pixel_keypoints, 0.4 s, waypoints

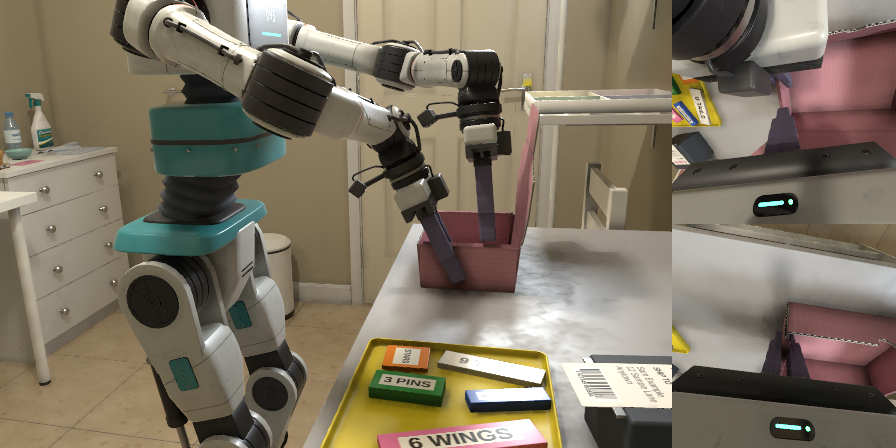R 197 79 963, 46 88 12, 25 -26 93, 9. L 241 15 941, 8 100 3, 26 -5 97, 0. Base. Camera 361, -4 -97 -26

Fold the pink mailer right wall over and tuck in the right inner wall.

R587474500618576503619568498 L644418506650528508650530503 B500500500
